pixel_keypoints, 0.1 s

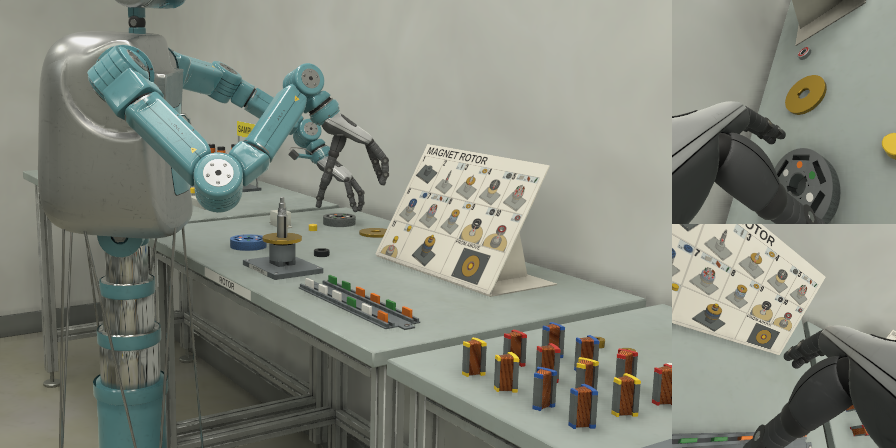R 37 -96 2029, -1 98 20, 100 0 2, 96, tips 15 -12 123, 21 106 124, 4 106 125. L 6 -52 2735, -1 98 20, -91 -9 39, 96, tips 15 12 123, 21 -101 126, 4 -107 125. Base. Camera 551, 1 -98 -20

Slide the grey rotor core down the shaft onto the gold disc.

R517344500 L504409506486469507520474507t500500500i500496498m500500500 B500500500
